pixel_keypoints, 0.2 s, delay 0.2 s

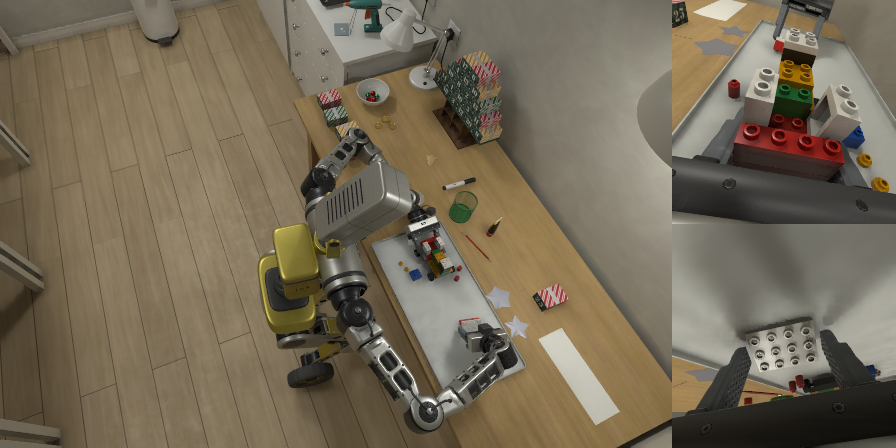R 439 336 1452, -10 -11 99, -99 12 -9, 71. L 335 102 1567, 36 92 -14, -92 33 -20, 64. Base. Camera 1454, 2 -48 -88

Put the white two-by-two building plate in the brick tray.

R649642478643629480624636481 L582495500586547501605537499 B500500500
